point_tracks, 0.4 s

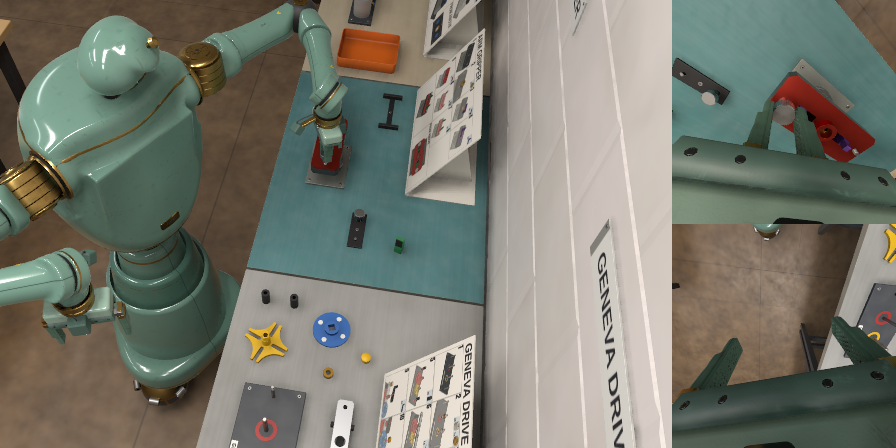R -454 203 1217, -4 58 81, 98 -12 14, 110. L -26 -184 1680, -4 58 82, -28 -79 54, 25. Base. Camera 1407, 4 -58 -82
0: (75.2, 300.4, 1.119)
1: (57.5, 336.1, 1.208)
2: (129.0, 326.2, 1.226)
10: (326.3, 119.3, 1.581)
11: (322.7, 145.6, 1.692)
12: (327.4, 158.5, 1.667)
base: (0.000, 0.000, 0.000)

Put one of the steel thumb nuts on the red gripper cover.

0: (75.2, 300.5, 1.119)
1: (57.4, 336.2, 1.208)
2: (128.9, 326.3, 1.226)
10: (325.6, 121.4, 1.588)
11: (323.4, 151.0, 1.691)
12: (325.4, 156.7, 1.680)
